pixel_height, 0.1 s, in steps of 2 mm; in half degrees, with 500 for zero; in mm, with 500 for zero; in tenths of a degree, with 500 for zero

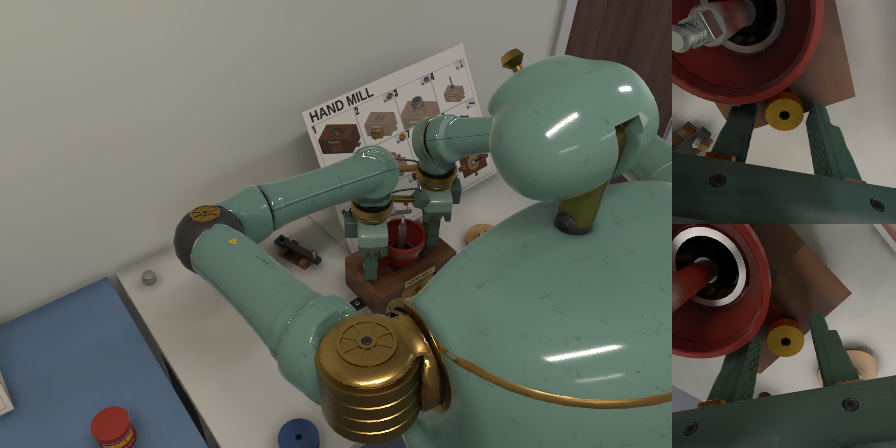R 156 833 859, 0 100 0, -2 0 100, 40. L 42 835 779, -1 100 0, 2 0 -100, 39. Base. Camera 1731, -2 69 73, 100 2 0

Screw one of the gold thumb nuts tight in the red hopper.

R429229449501444501500 L370262448500444500501 B500500500
